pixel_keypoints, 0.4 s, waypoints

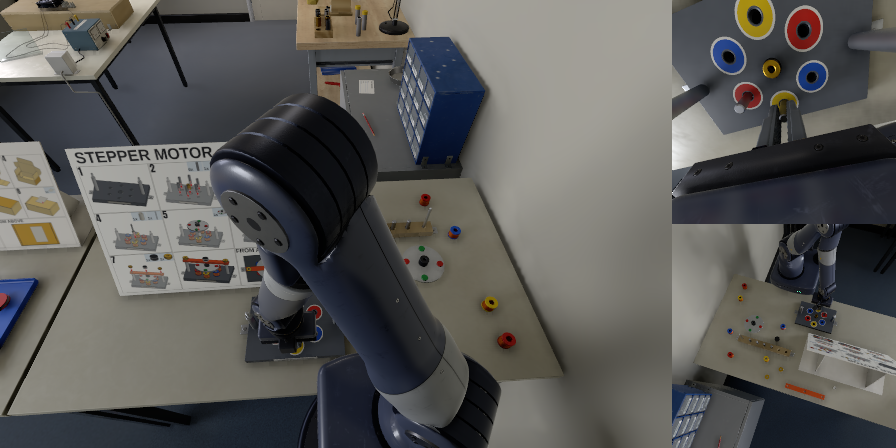R -95 267 689, 1 61 79, 100 -5 3, 11. Base. Head -3 53. Camera 758, 0 -60 -80

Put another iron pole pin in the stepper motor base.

R450647501449675500466673501 B500500500 E500500
